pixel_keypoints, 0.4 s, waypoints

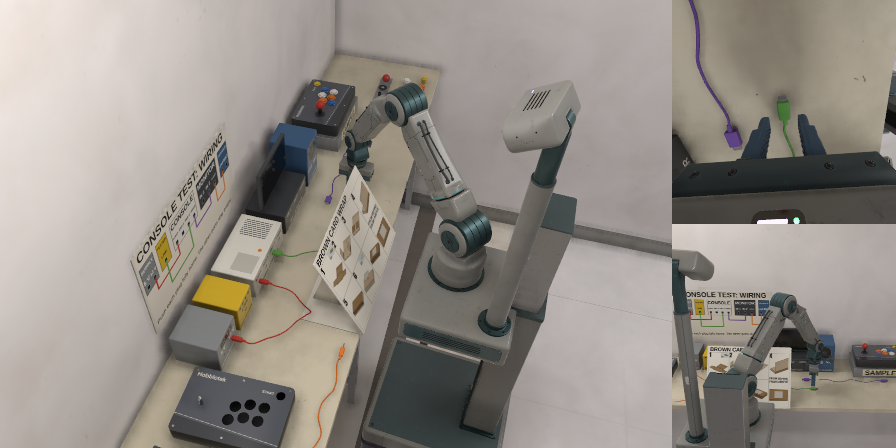R 68 -120 2131, -1 69 72, 93 26 -24, 34. Base. Camera 1505, 1 -69 -72

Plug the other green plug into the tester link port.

R519421512512457511524461512 B500500500
